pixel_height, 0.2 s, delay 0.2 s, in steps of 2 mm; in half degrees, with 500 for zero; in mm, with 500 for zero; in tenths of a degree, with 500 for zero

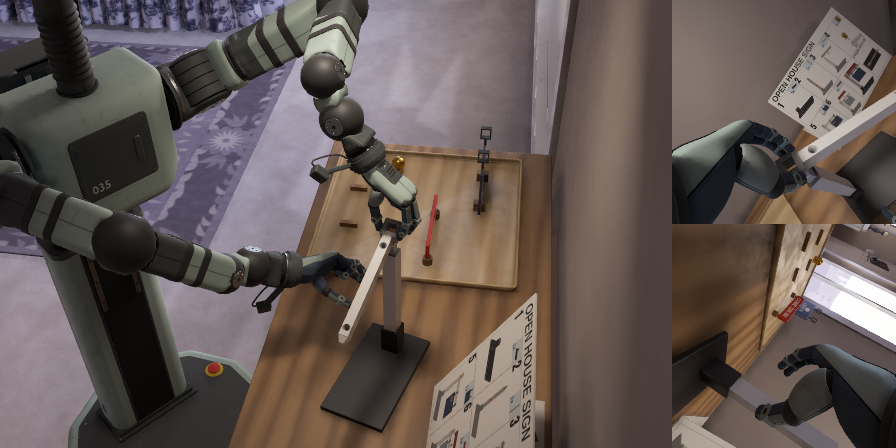R -19 1052 1046, 80 42 -42, 46 0 89, 52, tips 13 7 105, 20 71 105, 5 72 105, -9 34 55. L 46 870 1005, -4 100 -5, -89 -1 45, 25, tips 13 -18 105, 20 -56 105, 5 -55 105, -9 -36 47. Base. Camera 1918, -3 65 76, 100 5 0

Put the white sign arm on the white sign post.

R355290433500500500501t500500500i500500500m500501500r500500500 L391229522500500500485t503470489i498514495m499515493r500500500 B500500500
